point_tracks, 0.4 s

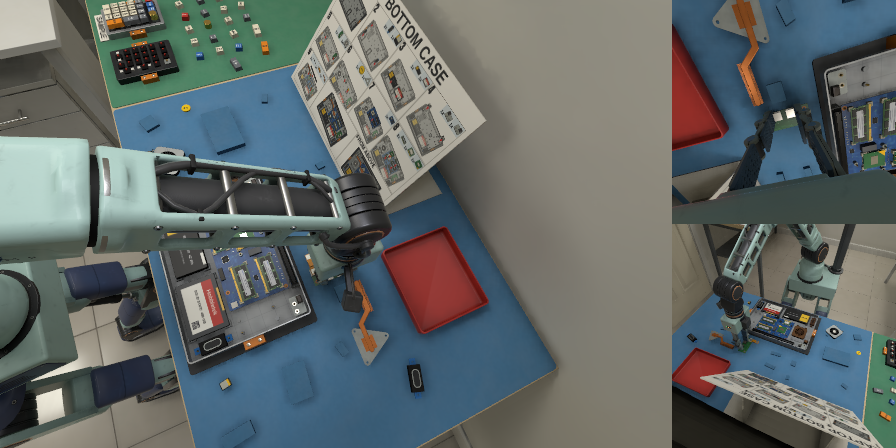R -2 91 629, -8 37 92, -92 32 -21, 35. Camera 632, 8 -37 -92
0: (340.3, 252.8, 0.518)
1: (347.3, 266.1, 0.634)
2: (320.6, 276.3, 0.623)

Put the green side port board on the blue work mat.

0: (339.9, 253.2, 0.516)
1: (350.7, 265.1, 0.634)
2: (316.5, 278.1, 0.620)
